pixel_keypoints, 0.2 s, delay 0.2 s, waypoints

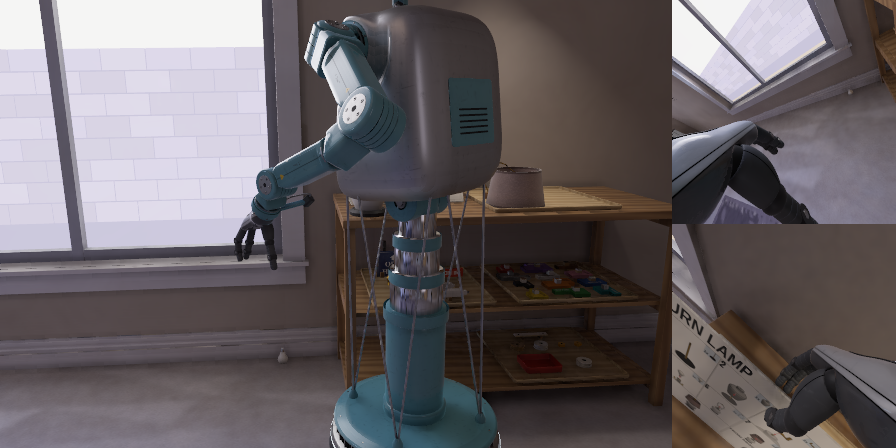R 248 -354 2023, 5 95 -30, -5 30 95, 32, tips 16 25 124, 24 72 125, 6 72 125. L -183 85 1230, 2 98 22, 70 15 -70, 96, tips 15 12 123, 21 -106 124, 4 -106 125. Base. Camera 1097, -2 -98 -22

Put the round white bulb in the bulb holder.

R561327497565363495561374500t499494500i500502500m500502500 L419478500 B500499500
